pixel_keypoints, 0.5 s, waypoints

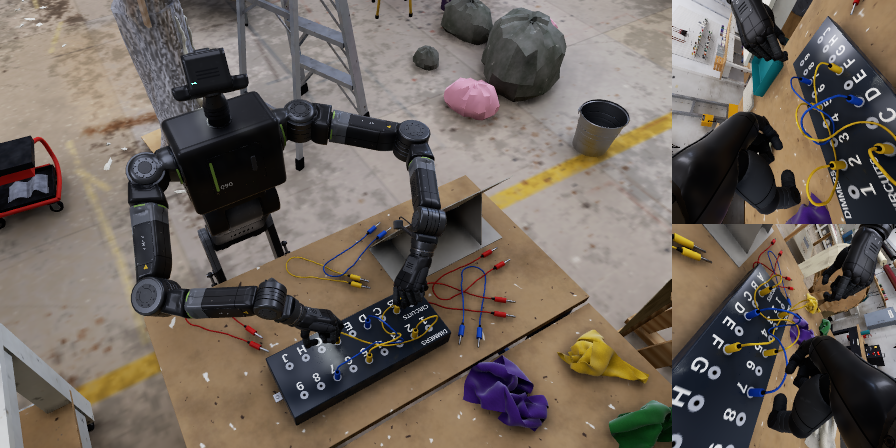R -29 306 1283, 15 85 50, 94 -29 21, 16, tips 17 25 106, 17 69 107, 6 43 75, -10 41 66, -21 39 59. L 206 204 1311, 31 81 49, 73 -53 42, 17, tips 17 -24 107, 17 -69 108, 6 -43 74, -10 -41 66, -22 -39 59. Base. Camera 1365, -3 -64 -77

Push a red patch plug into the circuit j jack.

R451610454447642490464643482t500500500i500500500m500500500r500500500l501501499 L566562500580609499573619501t500500500i501500500m500500500r500500500l500500500 B500500500
